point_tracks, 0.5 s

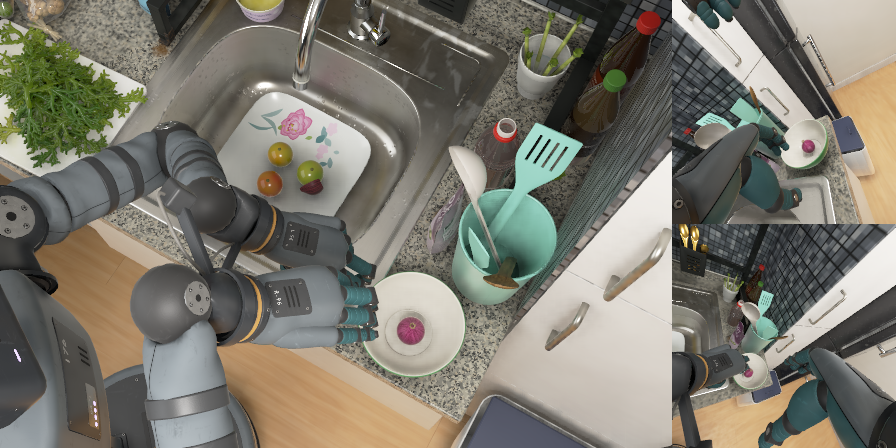R -31 91 824, 0 35 94, 97 -25 9, 96, tips 15 -12 123, 21 106 124, 4 106 125, -13 107 122, -28 104 102. L -8 74 1033, 18 37 91, -97 -9 23, 56, tips 15 -11 125, 24 -82 125, 6 -83 125, -10 -40 66, -21 -39 60. Camera 2018, -1 -35 -94
0: (299.3, 278.6, 0.712)
1: (249.7, 326.3, 0.819)
2: (359.0, 297.5, 0.829)
3: (0.015, -0.012, 0.123)
4: (0.021, 0.106, 0.124)
5: (0.004, 0.106, 0.125)
6: (-0.013, 0.107, 0.122)
7: (-0.028, 0.104, 0.102)
10: (309.4, 249.0, 0.923)
11: (300.4, 277.1, 1.042)
12: (357.7, 283.6, 1.024)
13: (0.015, -0.011, 0.125)
14: (0.024, -0.082, 0.125)
15: (0.006, -0.083, 0.125)
16: (-0.010, -0.040, 0.066)
17: (-0.021, -0.039, 0.060)

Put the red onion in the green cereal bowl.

done
